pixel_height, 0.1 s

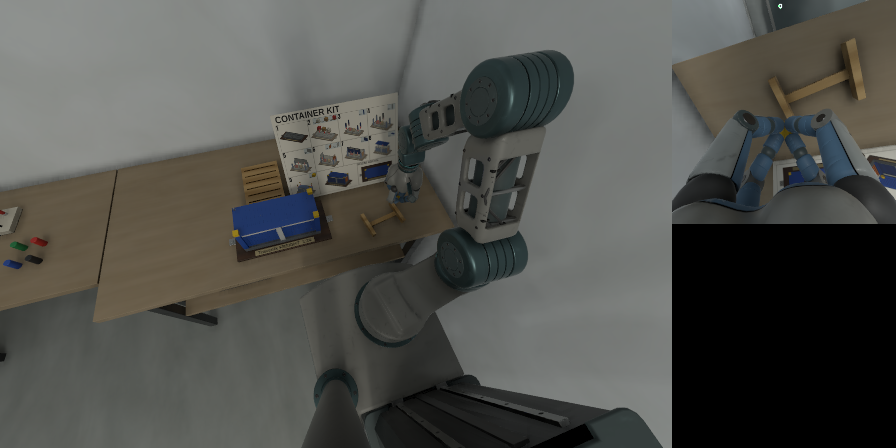R 214 708 483, 6 100 2, -72 3 69, 9, tips 0 -13 156, 15 0 156, 0 15 157, -14 0 156. Base. Head -17 62. Camera 787, 0 88 47, 100 0 0

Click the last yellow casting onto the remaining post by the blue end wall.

R381196099500507501491t500521487i469500477m500467476r532500476 B500500500
